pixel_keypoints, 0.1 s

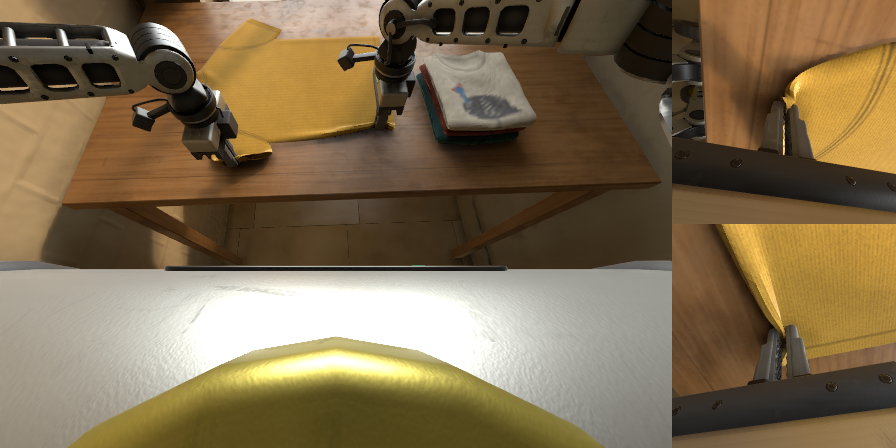R 101 -233 535, 0 36 93, -4 -93 35, 7. L -224 -139 498, 0 35 94, -4 -93 35, 4. Base. Head 0 69. Camera 1228, 0 -36 -93

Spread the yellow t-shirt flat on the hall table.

R555268479544354480543338485 L362334479394393486392411481
